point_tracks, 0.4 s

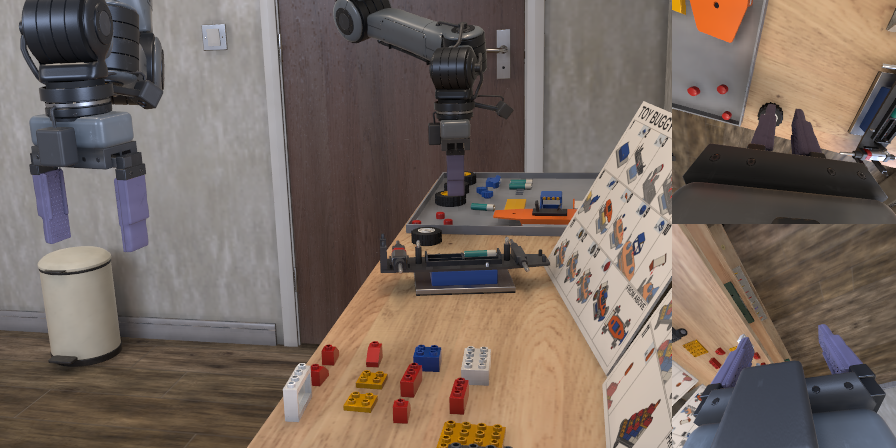R -247 10 890, 5 97 26, -89 -7 45, 94. L 212 -66 1541, 5 97 25, -10 25 -96, 25. Base. Camera 1207, -5 -97 -25
0: (78.9, 115.6, 0.860)
1: (137.7, 236.6, 0.864)
2: (52.8, 228.2, 0.916)
10: (453.6, 118.4, 1.511)
11: (455.0, 188.5, 1.520)
12: (454.3, 183.1, 1.563)
base: (0.000, 0.000, 0.000)

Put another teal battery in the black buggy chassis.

0: (79.2, 115.8, 0.860)
1: (137.9, 236.8, 0.865)
2: (53.0, 228.4, 0.916)
10: (457.5, 109.0, 1.624)
11: (458.6, 174.4, 1.633)
12: (458.9, 169.6, 1.676)
